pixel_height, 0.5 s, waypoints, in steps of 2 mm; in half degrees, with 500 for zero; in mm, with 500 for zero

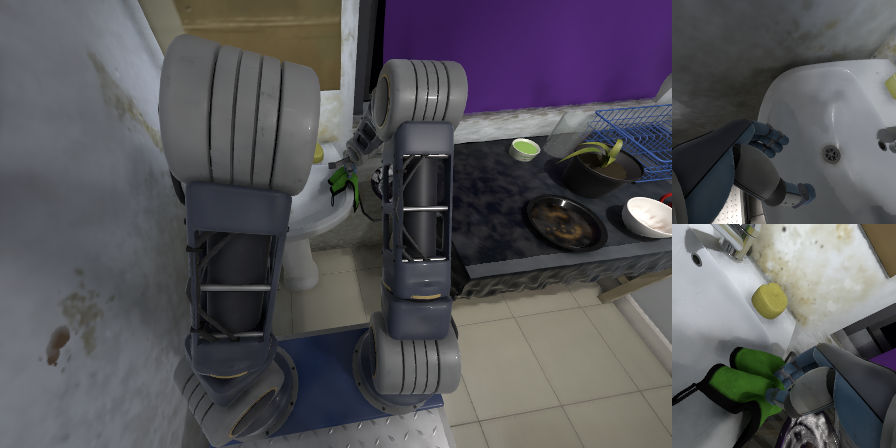R 42 608 662, 0 100 0, -17 0 98, 8, tips 12 28 104, 16 48 105, 3 49 105, -10 43 102. L -201 528 489, 26 70 66, 74 -58 33, 57, tips 12 -5 104, 18 -74 105, 3 -74 105, -10 -74 102. Camera 1462, 0 81 59, 100 0 0

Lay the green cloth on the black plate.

R359152466500500500492t504531484i499477490m501487496r500497500 L262194467500500500501t500500500i500500500m500500500r500500500
